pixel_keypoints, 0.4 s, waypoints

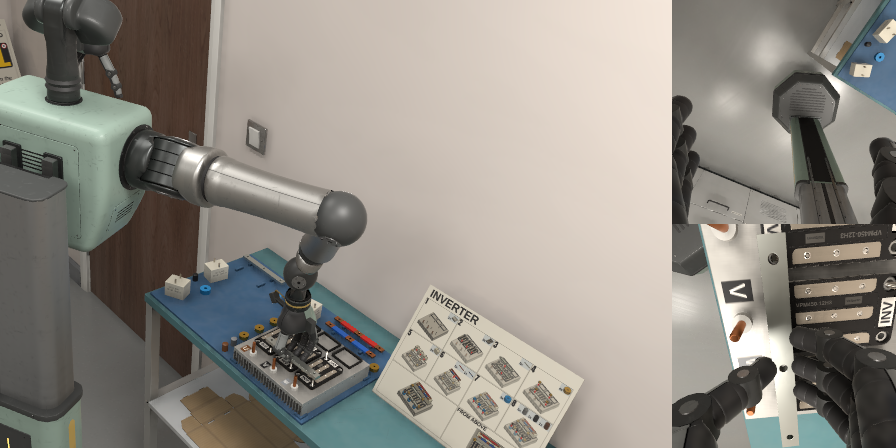R -103 308 1757, -11 85 51, 70 -30 64, 10, tips 0 -15 143, 23 13 146, 0 13 146, -23 13 146. L -614 -350 1864, -14 86 49, 94 28 -22, 126, tips 0 76 145, 23 -74 147, 0 -74 147, -23 -74 147. Base. Camera 1239, 14 -86 -49

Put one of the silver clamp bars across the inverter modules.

R460637503452699504459694501t500521490i500486494m500487495r500486494 L256221500282302500232281500 B500500500
